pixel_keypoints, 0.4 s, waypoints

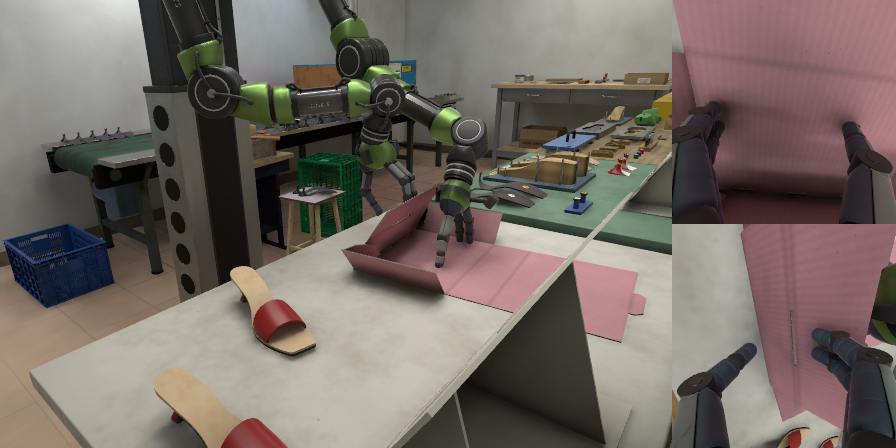R 124 -42 1018, 33 94 11, 74 -18 -65, 60, tips 0 -39 145, 12 38 147, -12 38 147. L 253 52 996, 4 94 34, -56 30 -77, 126, tips 0 75 145, 12 -74 146, -12 -74 146. Base. Camera 1213, -4 -94 -34

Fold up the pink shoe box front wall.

R522379544529460536558440533t500500500m500502501 L617459504602555507625522500t500497502i500502502m500503502 B500500500
